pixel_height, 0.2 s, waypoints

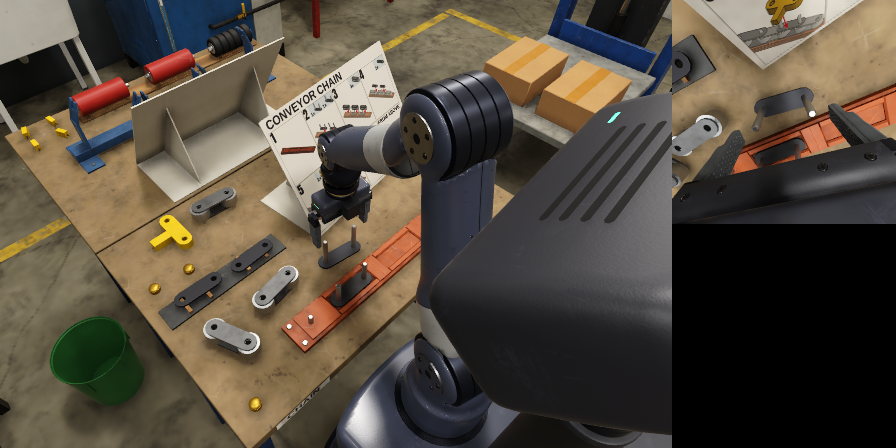R 8 762 622, 0 100 0, 82 0 58, 110. Base. Camera 858, 0 77 64, 100 0 0

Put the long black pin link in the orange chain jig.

R339233077 B500500500
